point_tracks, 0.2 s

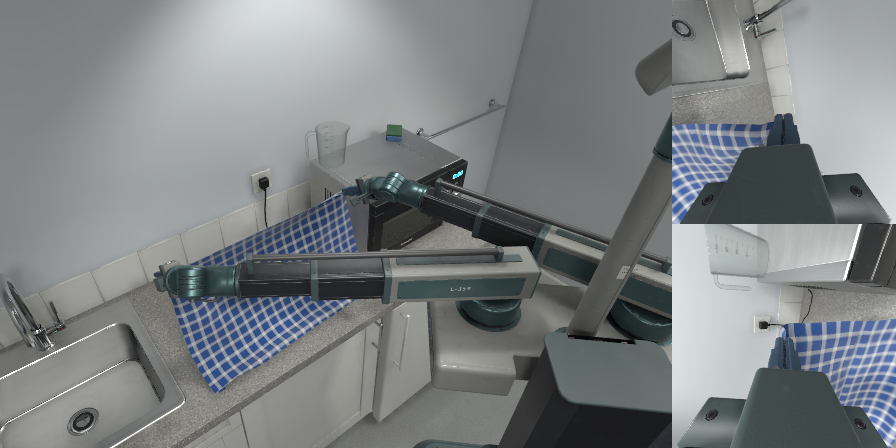R 33 -106 1470, -53 -1 85, 33 92 21, 2. L -454 136 1167, -61 5 79, -28 -95 -16, 2. Camera 2107, 0 -78 -62
0: (367.1, 188.3, 1.368)
1: (344.2, 187.2, 1.467)
2: (346.4, 193.5, 1.472)
10: (173.6, 278.1, 1.072)
11: (156.9, 271.8, 1.165)
12: (159.8, 279.7, 1.169)

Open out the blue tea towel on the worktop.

0: (358.9, 185.9, 1.398)
1: (338.2, 188.5, 1.500)
2: (340.6, 194.4, 1.503)
10: (164.8, 273.9, 1.097)
11: (153.5, 270.1, 1.197)
12: (157.2, 278.7, 1.200)
